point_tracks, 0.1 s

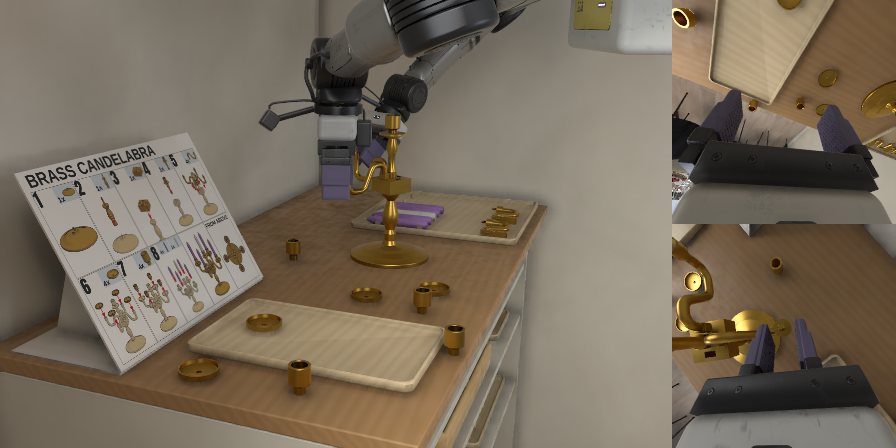R 54 -140 1562, -55 81 -19, -60 -22 77, 28. L 3 -60 1094, -1 97 26, 6 -26 96, 94. Base. Camera 1321, 1 -97 -26
0: (391.2, 111.7, 1.585)
1: (368.2, 158.3, 1.543)
2: (353.8, 154.8, 1.580)
10: (337.6, 100.4, 1.063)
11: (339.3, 174.8, 1.149)
12: (334.6, 190.9, 1.040)
base: (0.000, 0.000, 0.000)

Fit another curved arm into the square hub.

0: (393.3, 108.7, 1.587)
1: (370.3, 155.1, 1.545)
2: (355.9, 151.7, 1.582)
10: (337.6, 100.4, 1.063)
11: (339.3, 174.8, 1.149)
12: (334.5, 190.9, 1.039)
